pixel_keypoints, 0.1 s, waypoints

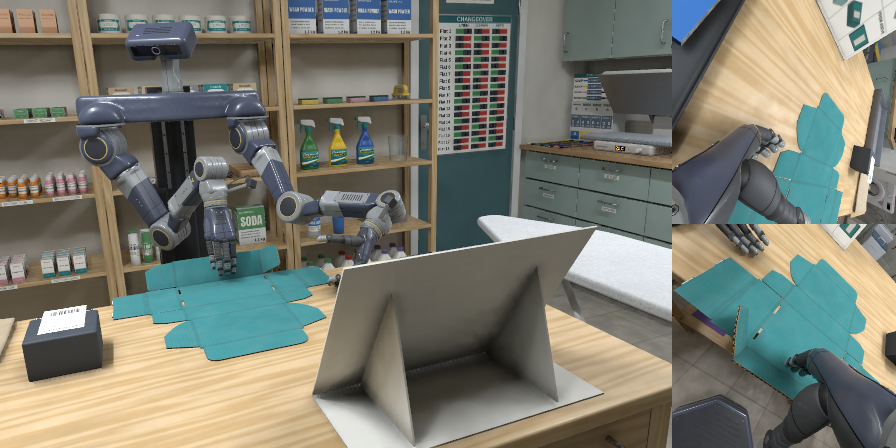R -292 88 1457, -9 83 54, 36 54 -76, 96, tips 15 -12 123, 21 106 124, 4 107 125, -13 107 122, -28 104 102. L -19 88 1321, -95 18 -25, -27 -89 37, 93, tips 15 10 123, 21 -98 125, 4 -97 125, -13 -96 121, -28 -96 106. Base. Camera 1347, -3 -97 -25

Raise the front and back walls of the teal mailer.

R391499504387537501395573506t500500500i500499500m500500500r500500500 L537540503486523497496583503t500492501i500503500m500503500r500501500l500500500 B500500500
